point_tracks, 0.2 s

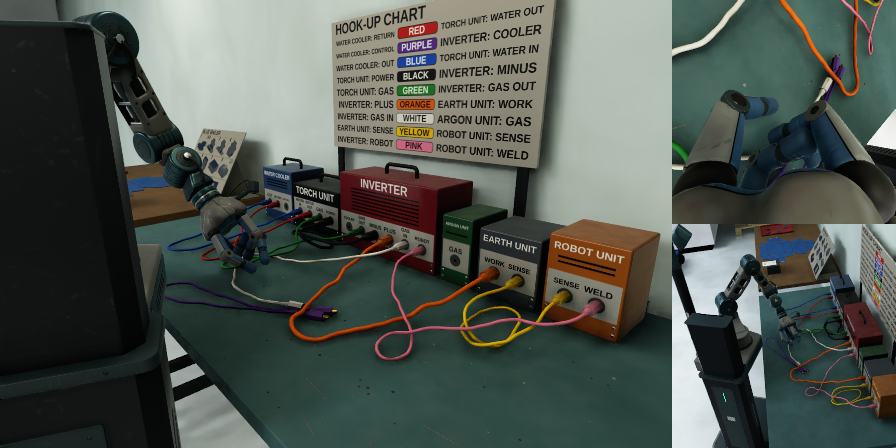R -169 80 922, 63 77 -7, -45 29 -84, 26, tips 0 -22 157, -12 0 129, 0 22 157, 23 0 97. Base. Camera 391, -2 -96 -28
0: (220.9, 217.0, 0.930)
1: (261.8, 256.8, 0.941)
2: (248.8, 264.7, 0.903)
3: (0.000, -0.022, 0.157)
4: (-0.012, 0.000, 0.129)
5: (0.000, 0.022, 0.157)
6: (0.023, 0.000, 0.097)
base: (0.000, 0.000, 0.000)

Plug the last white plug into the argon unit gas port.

0: (219.0, 220.7, 0.928)
1: (262.1, 258.1, 0.930)
2: (248.4, 265.7, 0.891)
4: (-0.013, 0.000, 0.128)
5: (0.000, 0.023, 0.157)
6: (0.024, 0.000, 0.099)
